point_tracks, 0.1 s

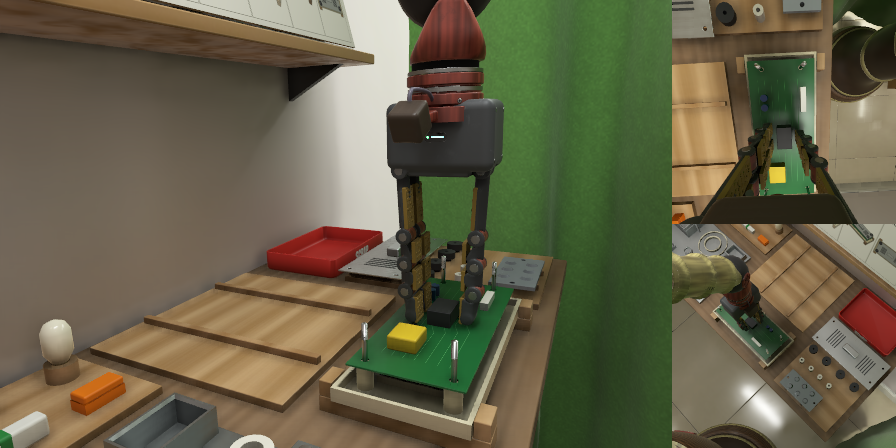R 101 69 450, 4 97 22, 88 7 -47, 34. Camera 1056, -3 -97 -22
0: (443.1, 168.8, 0.424)
1: (414.5, 292.2, 0.463)
2: (470.8, 300.4, 0.438)

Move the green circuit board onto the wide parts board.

0: (443.5, 169.4, 0.423)
1: (426.2, 294.5, 0.457)
2: (458.5, 299.2, 0.443)
